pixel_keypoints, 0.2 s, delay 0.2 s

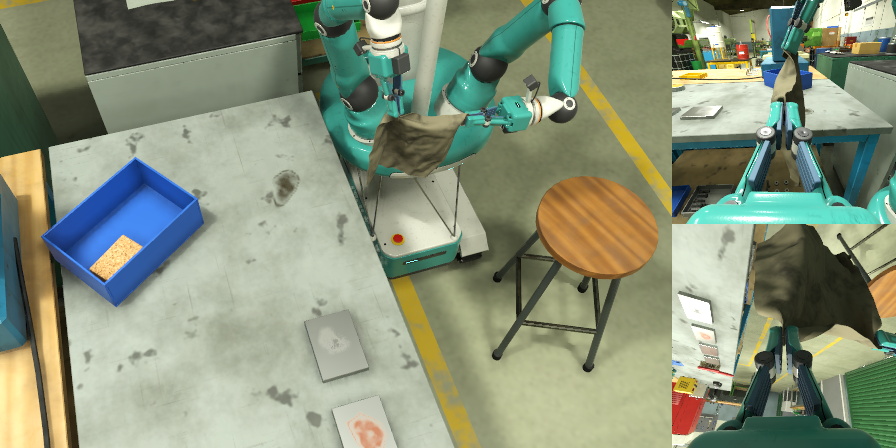R 127 -247 1482, 17 82 54, 77 -45 45, 3. L 304 -236 1556, -96 15 -25, -27 -76 59, 2. Camera 2222, 1 -56 -83

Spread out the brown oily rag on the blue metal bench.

R541233499539320492551315493 L674307474623313477626321480
